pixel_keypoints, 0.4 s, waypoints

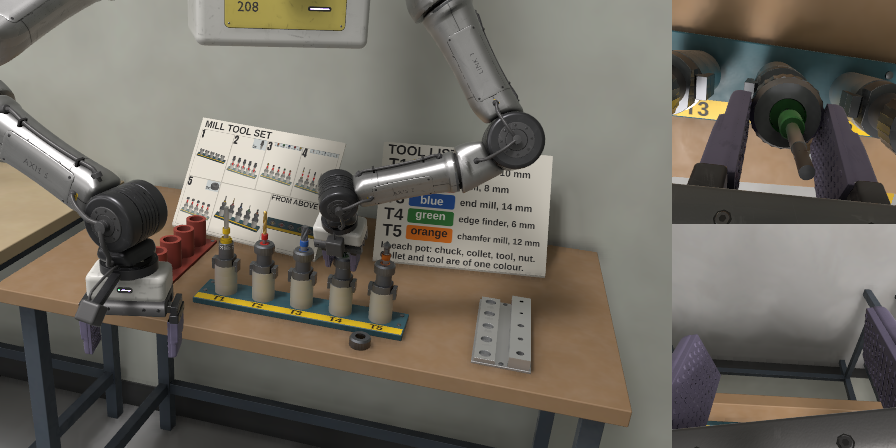R -260 150 904, -6 93 37, -100 -5 -4, 94. L 13 70 1409, 6 71 71, 96 16 -24, 41. Base. Camera 736, 6 -92 -38

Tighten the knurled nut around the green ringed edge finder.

R295546500 L486479515514559488492538517 B500500500
